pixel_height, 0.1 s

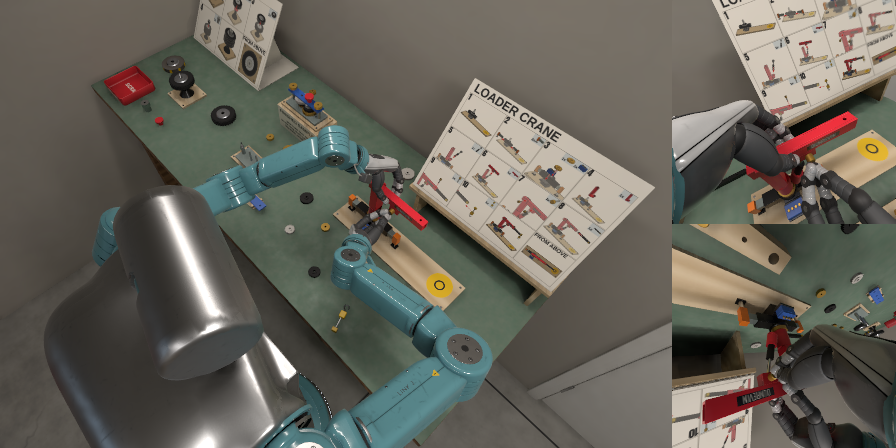R 122 865 555, 73 1 68, -50 69 53, 0, tips 15 49 122, 23 50 125, 5 46 123. L 132 841 599, 25 92 -31, -75 -2 -67, 16, tips 15 -31 124, 24 -61 126, 7 -61 126. Base. Camera 1043, 0 85 52, 100 0 0

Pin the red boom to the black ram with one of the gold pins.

R386215177t505530482i496481491m500487492 L389195201500500500485t501490497i499505498m499505498 B500500500
